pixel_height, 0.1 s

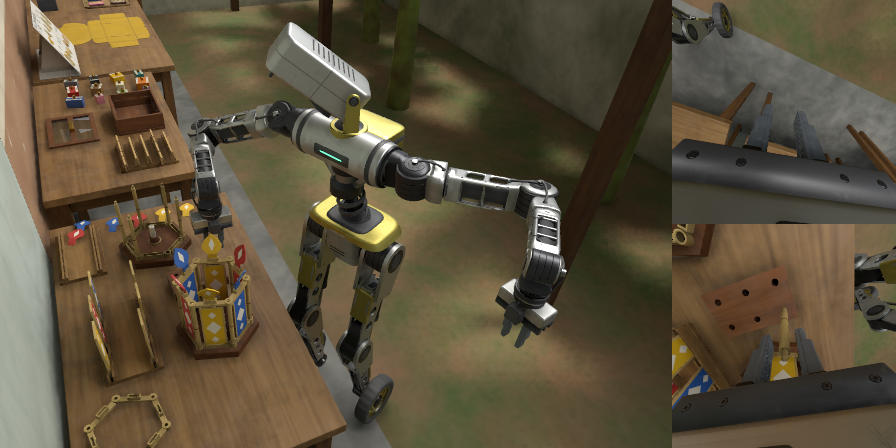R -311 1072 1191, 0 100 0, 91 0 41, 29. L 431 891 732, 0 100 0, 59 0 -81, 27. Base. Camera 1233, 3 63 77, 100 -5 0

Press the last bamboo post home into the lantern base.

R214246152500500500500 B500500500
